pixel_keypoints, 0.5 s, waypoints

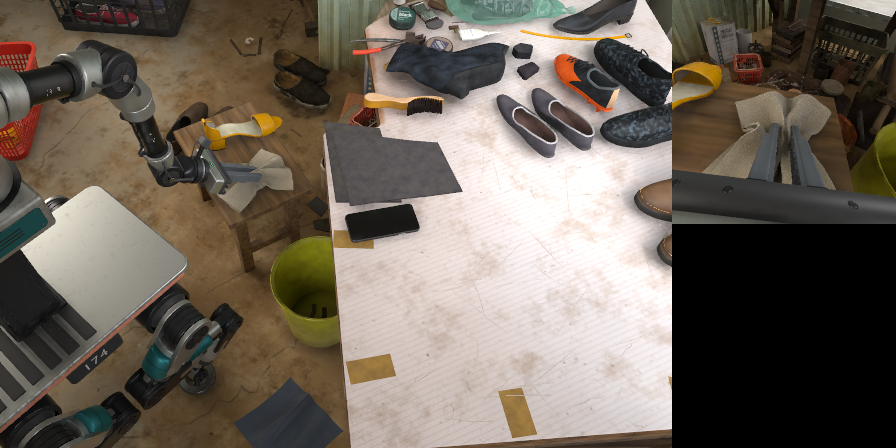R -226 -138 1724, 70 0 71, 51 70 -50, 17. Camera 1652, 1 -58 -81

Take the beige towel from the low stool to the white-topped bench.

R374349396416358394418370395
